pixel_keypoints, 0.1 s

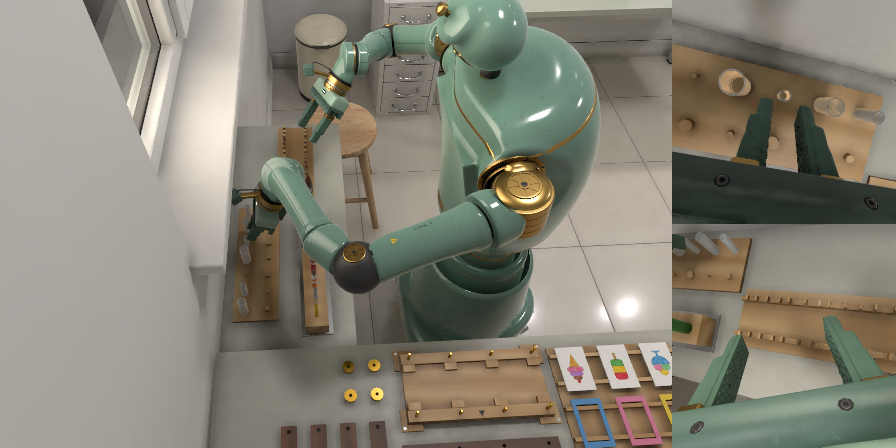R -70 -241 1323, -54 75 38, -41 -63 66, 66. L -198 16 1226, -42 56 72, -8 -81 58, 21. Base. Camera 1809, 0 -58 -81

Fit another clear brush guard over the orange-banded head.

R497299500 L429475515 B500500500
